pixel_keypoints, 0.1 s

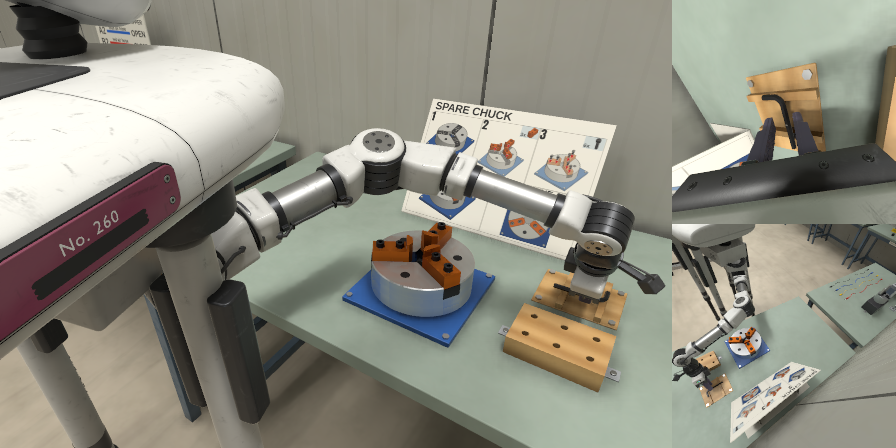R 473 123 857, 33 52 79, -50 81 -32, 26. Base. Camera 1463, -4 -85 -52

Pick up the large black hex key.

R755559511752588508746614511 B500500500
